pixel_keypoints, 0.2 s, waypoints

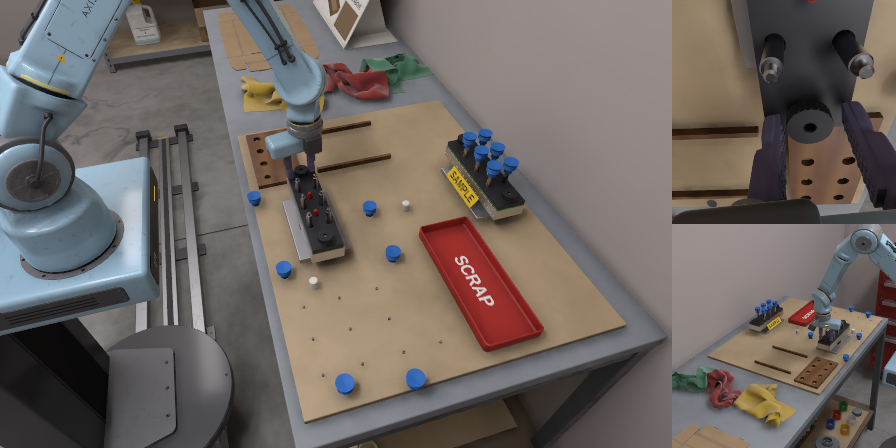R -57 -120 921, 2 69 73, -90 33 -29, 36. Base. Camera 683, -2 -68 -73

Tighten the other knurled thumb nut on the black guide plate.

R460334507469395518463421495 B500500500
